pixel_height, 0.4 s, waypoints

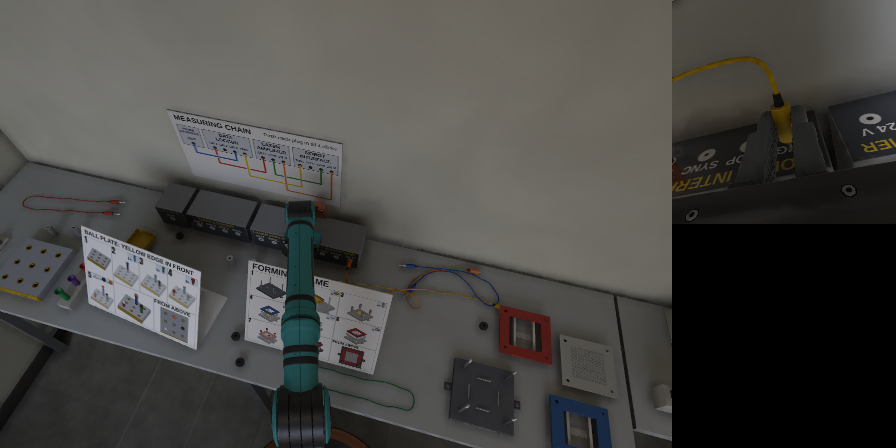R -90 1174 688, 0 100 0, -96 0 29, 13. Base. Camera 1268, 1 82 57, 100 -1 0

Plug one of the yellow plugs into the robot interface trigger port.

R304257058501496500487
